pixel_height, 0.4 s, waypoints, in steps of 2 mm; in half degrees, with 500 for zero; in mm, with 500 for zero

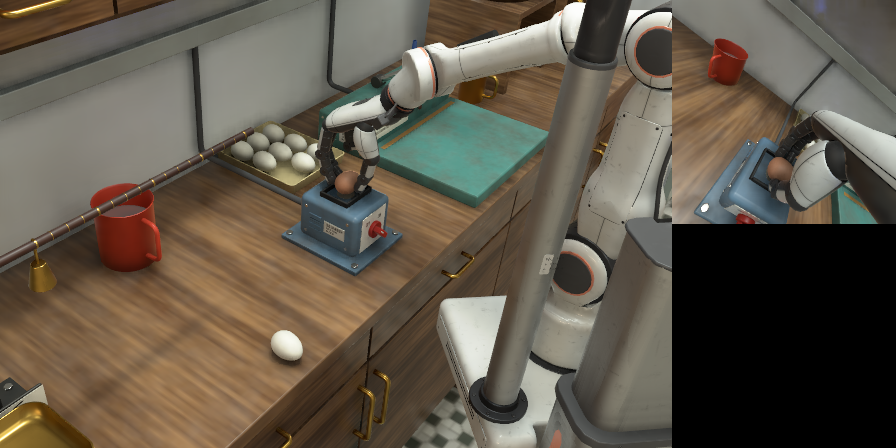R 64 758 1202, 0 100 0, -80 0 60, 36, tips 22 37 177, 33 94 178, 9 95 178, -15 61 80, -31 60 73. Camera 1756, 3 59 81, 100 -6 0

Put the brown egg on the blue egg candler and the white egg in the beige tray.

R346181495500500500485t500507499i499497499m500497499r500501500l501500500
